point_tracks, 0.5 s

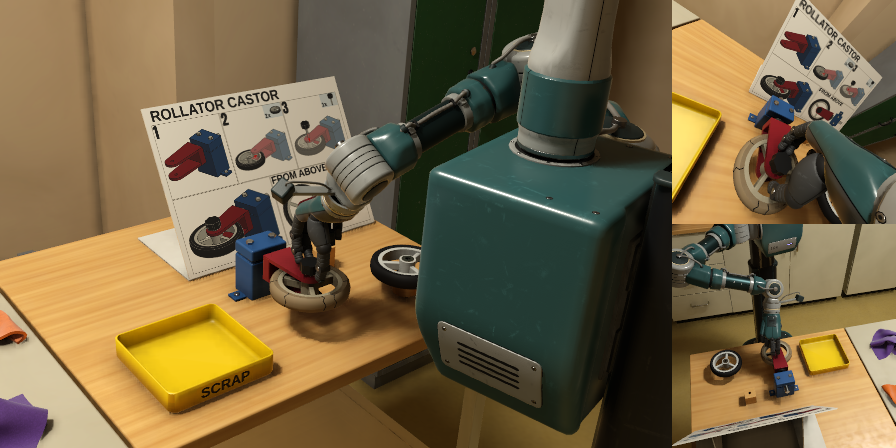R -36 62 1263, -6 90 43, -40 -42 81, 47, tips 15 16 124, 24 78 125, 7 78 125, -10 40 65, -21 39 59. Base. Camera 1538, 5 -90 -44
0: (315.0, 191.4, 1.211)
1: (319.8, 273.7, 1.236)
2: (303.1, 253.7, 1.290)
3: (0.015, 0.016, 0.124)
4: (0.024, 0.078, 0.125)
5: (0.007, 0.078, 0.125)
6: (-0.010, 0.040, 0.065)
7: (-0.021, 0.039, 0.059)
base: (0.000, 0.000, 0.000)

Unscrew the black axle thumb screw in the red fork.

0: (313.8, 191.4, 1.212)
1: (297.3, 271.6, 1.239)
2: (324.2, 255.8, 1.288)
3: (0.015, 0.015, 0.124)
4: (0.024, 0.077, 0.125)
